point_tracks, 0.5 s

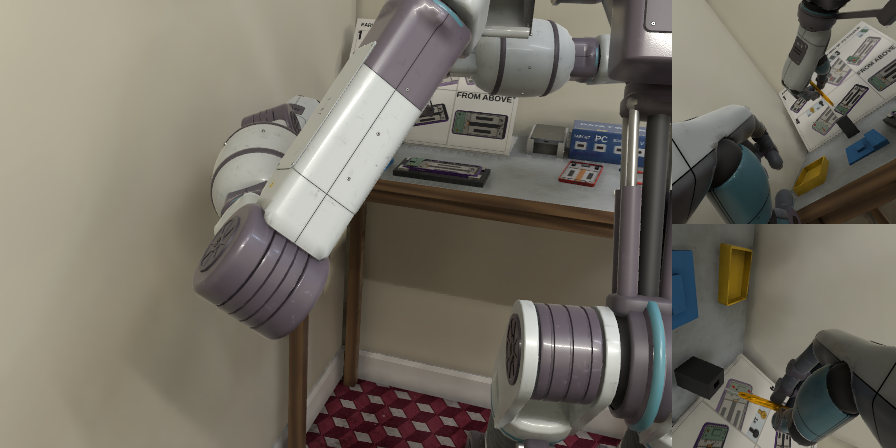R 113 -303 1550, 25 -2 97, -97 -8 24, 2, tips 21 45 153, 33 68 155, 10 68 154. L -59 -153 1407, 2 43 90, -17 89 -42, 15, tips 24 -33 133, 26 -83 135, 8 -54 93. Base. Camera 1254, 3 -93 -37
0: (376.4, 74.1, 1.433)
1: (391.9, 84.4, 1.547)
2: (381.8, 84.0, 1.552)
3: (0.021, 0.045, 0.153)
4: (0.033, 0.068, 0.155)
5: (0.010, 0.068, 0.154)
10: (301.8, 111.2, 1.299)
11: (303.5, 153.2, 1.400)
12: (306.9, 138.2, 1.415)
13: (0.024, -0.033, 0.133)
14: (0.026, -0.083, 0.135)
15: (0.008, -0.054, 0.093)
base: (0.000, 0.000, 0.000)

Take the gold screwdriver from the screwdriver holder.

0: (384.5, 82.6, 1.405)
1: (397.3, 89.7, 1.520)
2: (388.1, 88.8, 1.524)
3: (0.026, 0.067, 0.145)
4: (0.031, 0.055, 0.150)
5: (0.008, 0.057, 0.149)
10: (301.7, 111.1, 1.299)
11: (303.4, 153.2, 1.400)
12: (306.9, 138.1, 1.414)
14: (0.026, -0.084, 0.135)
